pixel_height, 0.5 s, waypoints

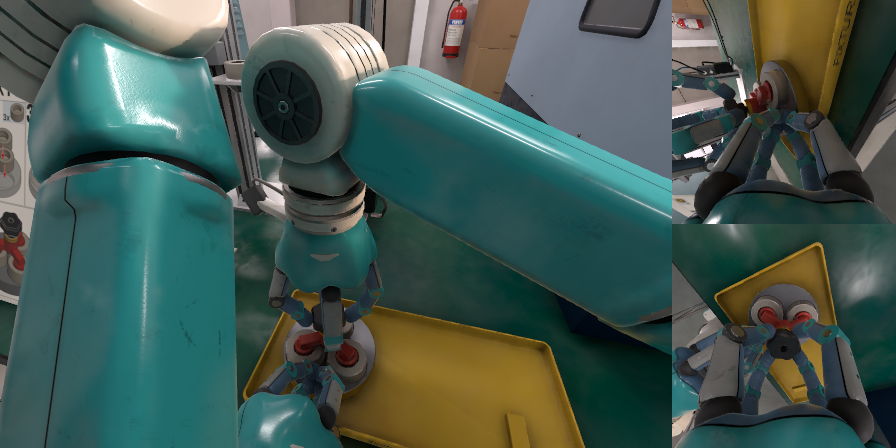R -8 253 188, 1 100 0, 99 -1 12, 31, tips 0 -22 123, 22 0 123, 0 22 123, -22 0 123. L -20 299 143, 21 52 83, 59 60 -53, 0, tips 0 5 122, 5 0 124, 0 -5 124, -4 0 123. Base. Head 12 36. Camera 331, 0 59 81, 100 0 0

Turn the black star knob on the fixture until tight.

R327312080500480500508t500495500i505500500m500504500r495500500 L315381030500500500500t500471474i459500455m500542454r540500455
